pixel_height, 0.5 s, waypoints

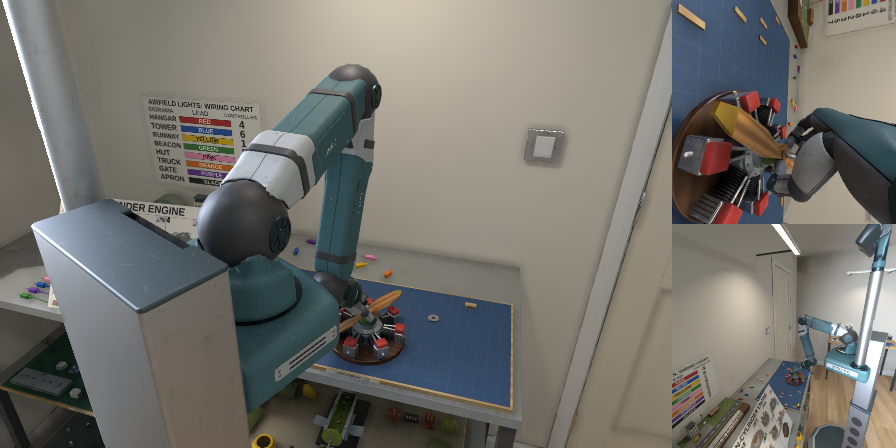R 74 709 909, 62 77 16, -25 0 97, 12, tips 17 28 106, 18 65 107, 6 45 63. Base. Camera 794, 0 47 89, 100 1 0

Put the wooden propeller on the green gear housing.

R369314081497537541488t501502499i500497499m500499502 B500500500
